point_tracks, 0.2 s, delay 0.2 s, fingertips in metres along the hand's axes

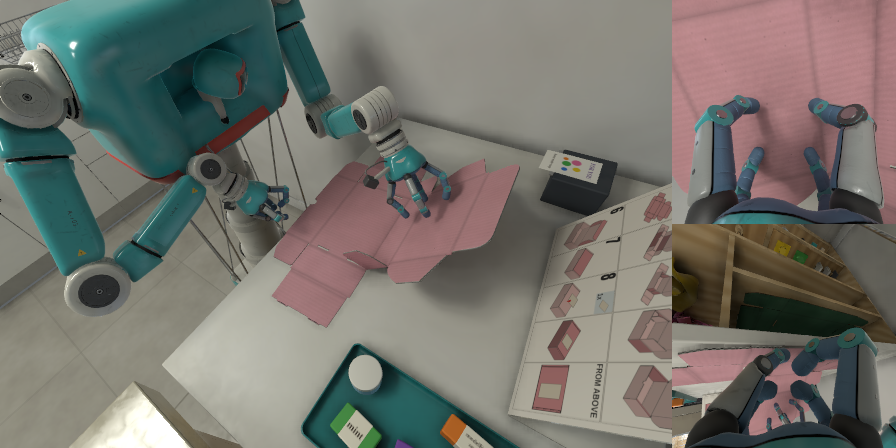R -130 -21 798, 68 44 59, 60 -79 -11, 5, tips 0 0 124, 19 0 91, 0 19 91, -19 0 91. L 184 -41 659, 52 82 25, -83 41 37, 73, tips 0 43 123, 43 0 123, 0 -43 123, -44 0 123. Base. Camera 605, -11 -64 -76
0: (242.5, 190.9, 0.727)
1: (280.3, 218.5, 0.799)
2: (286.2, 210.5, 0.796)
3 thumb: (0.000, 0.000, 0.124)
4 index: (0.019, 0.000, 0.091)
5 middle: (0.000, 0.019, 0.091)
6 ring: (-0.019, 0.000, 0.091)
10: (396.4, 152.4, 0.629)
11: (403.1, 212.6, 0.676)
12: (445.0, 193.0, 0.642)
13 thumb: (0.000, 0.043, 0.123)
14 index: (0.043, 0.000, 0.123)
15 middle: (0.000, -0.043, 0.123)
16 ring: (-0.044, 0.000, 0.123)
base: (0.000, 0.000, 0.000)

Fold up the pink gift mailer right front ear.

0: (243.6, 192.2, 0.733)
1: (281.1, 219.5, 0.805)
2: (287.0, 211.5, 0.803)
4 index: (0.019, 0.000, 0.092)
6 ring: (-0.020, 0.000, 0.090)
10: (398.8, 155.4, 0.631)
11: (405.2, 215.3, 0.678)
12: (447.4, 195.8, 0.643)
16 ring: (-0.043, 0.000, 0.123)
